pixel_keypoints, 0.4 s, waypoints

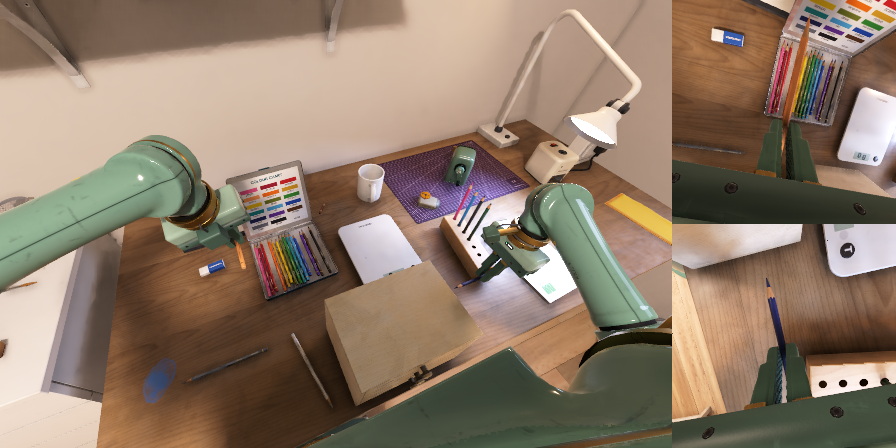R 334 113 612, -22 69 69, -38 -71 59, 6. L -187 28 499, 7 39 92, 89 -43 11, 6. Base. Head -22 50. Camera 627, 0 -64 -77

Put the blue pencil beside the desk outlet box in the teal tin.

R683521501650578504643568497 L411523805434546744426552747 B500500500
